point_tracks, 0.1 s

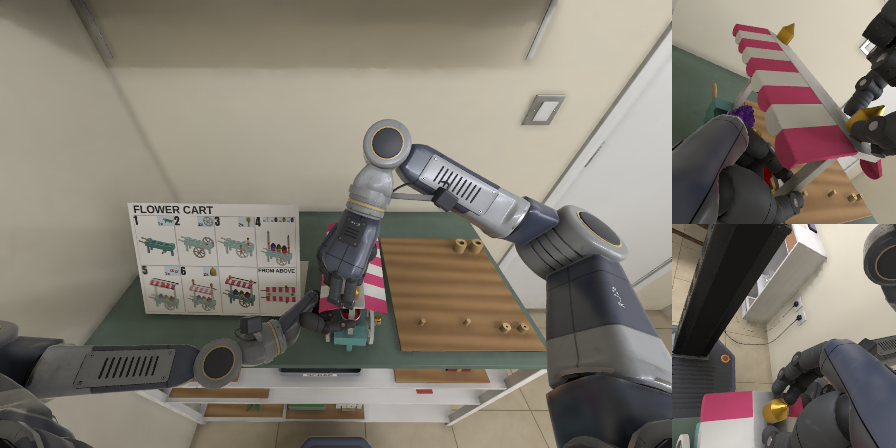R 29 113 405, 1 75 66, -51 57 -64, 29, tips 15 25 124, 24 69 125, 6 68 125, -10 40 66, -22 39 60. L 26 187 471, 96 25 11, -8 66 -75, 0, tips 16 -35 124, 17 -55 126, 7 -45 63, -10 -43 56, -22 -42 51. Base. Head 0 41. Camera 607, 0 -75 -66
0: (355.2, 239.7, 0.325)
1: (358.1, 278.3, 0.420)
2: (344.8, 299.6, 0.389)
3: (0.015, 0.025, 0.124)
4: (0.024, 0.069, 0.125)
5: (0.006, 0.068, 0.125)
6: (-0.010, 0.040, 0.066)
7: (-0.022, 0.039, 0.060)
10: (289.3, 303.9, 0.457)
11: (348.0, 321.2, 0.463)
12: (348.4, 311.5, 0.478)
13: (0.016, -0.035, 0.124)
14: (0.017, -0.055, 0.126)
15: (0.007, -0.045, 0.063)
16: (-0.010, -0.043, 0.056)
17: (-0.022, -0.042, 0.051)
base: (0.000, 0.000, 0.000)
head: (0.000, 0.721)

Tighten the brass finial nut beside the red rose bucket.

0: (354.9, 240.1, 0.325)
1: (357.1, 279.8, 0.418)
2: (345.4, 298.6, 0.391)
3: (0.015, 0.028, 0.125)
4: (0.024, 0.065, 0.126)
5: (0.007, 0.063, 0.125)
6: (-0.010, 0.040, 0.067)
10: (289.3, 303.9, 0.457)
11: (348.0, 321.1, 0.463)
12: (348.4, 311.6, 0.478)
13: (0.019, -0.052, 0.118)
14: (0.019, -0.038, 0.119)
15: (0.007, -0.045, 0.062)
16: (-0.010, -0.044, 0.055)
17: (-0.021, -0.042, 0.051)
